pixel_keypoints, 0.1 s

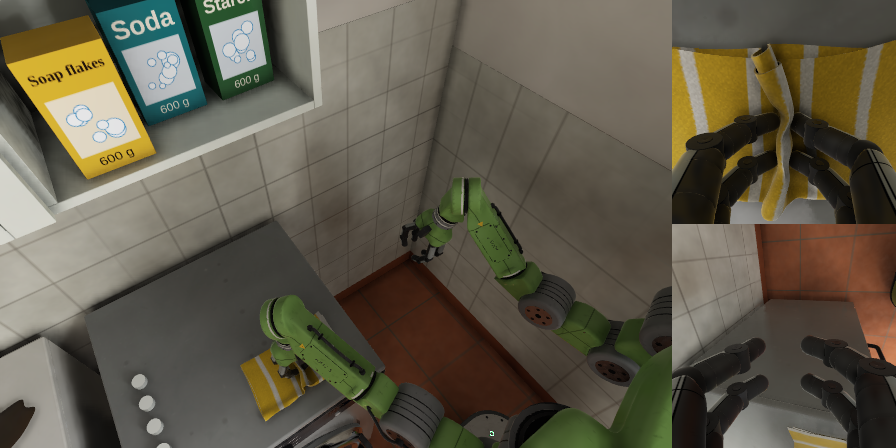R 213 62 1085, -28 49 83, 52 80 -30, 28, tips 18 -22 147, 18 22 147, -18 22 147, -18 -22 147. L -98 340 995, 2 62 78, 84 -44 33, 6, tips 19 11 146, 18 -11 146, -18 -12 146, -18 12 146. Camera 1000, -3 -63 -78

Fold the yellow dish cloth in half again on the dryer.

R599501500572520501584546499t500500500i500500500m500501500r500499500 L454677504463703502457709505t500497500i500503500m500504501r500498501
